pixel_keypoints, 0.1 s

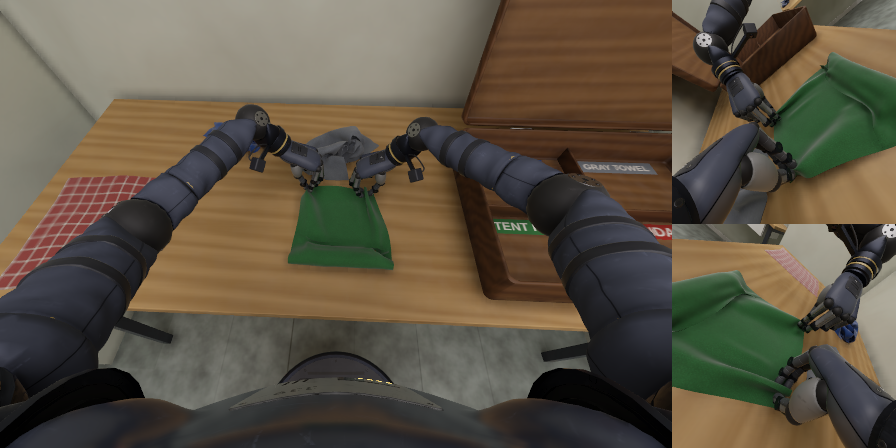R 86 -90 773, -1 53 85, -100 -5 1, 10, tips 16 36 123, 23 61 125, 6 61 124, -10 42 57, -22 41 51. L -71 -104 748, 2 53 85, -100 1 2, 0, tips 14 -37 126, 24 -47 125, 8 -50 127, -10 -43 56, -22 -42 51. Base. Head 0 58. Camera 621, 0 -53 -85

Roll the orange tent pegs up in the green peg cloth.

R535405501537451501523450501t499498501i500501500m500500501r500499504l501499503 L468393500t502485495i498505498m498508496r500500500l500500500 B500500500 E500500
